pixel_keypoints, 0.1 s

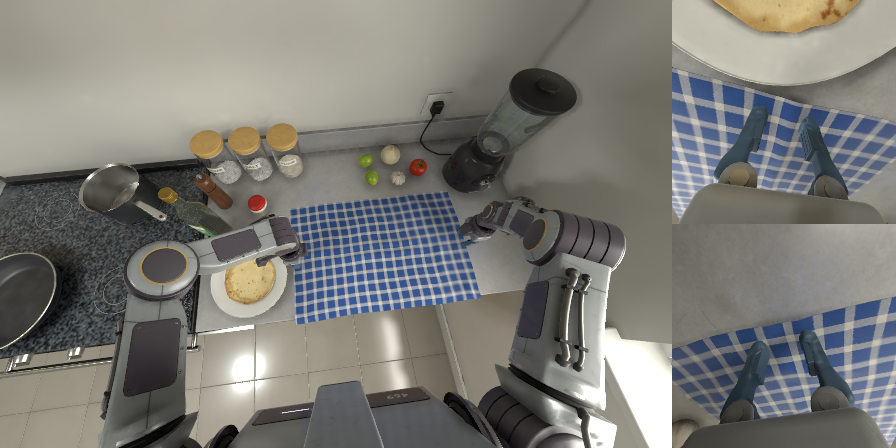R 427 41 747, 1 37 93, 12 92 -36, 32. L -128 108 719, 0 37 93, -12 -92 37, 33. Base. Head -7 69. Camera 1655, 0 -36 -93

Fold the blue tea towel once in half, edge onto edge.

R645500522620508518626530519 L453536524460539520461562521 B500500500
